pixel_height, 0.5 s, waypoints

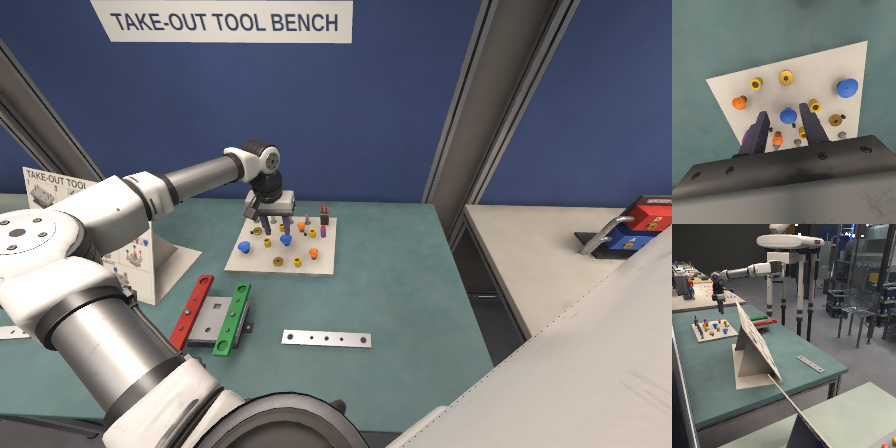R -161 499 487, 0 100 -1, -100 1 3, 43. Base. Camera 628, 0 70 72, 100 0 0

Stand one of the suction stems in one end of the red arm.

R303203094502500500500
